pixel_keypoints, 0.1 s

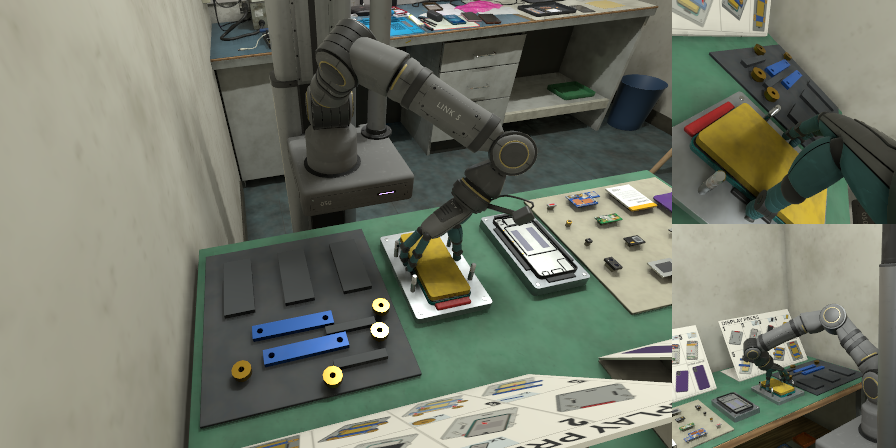R 170 63 681, 1 79 61, -97 15 -17, 78, tips 13 -6 104, 18 84 106, 3 85 105. Base. Camera 1337, -4 -75 -66

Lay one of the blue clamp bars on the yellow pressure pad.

R607459488623537490568552489t500501500i500500500m500500500 B500500500
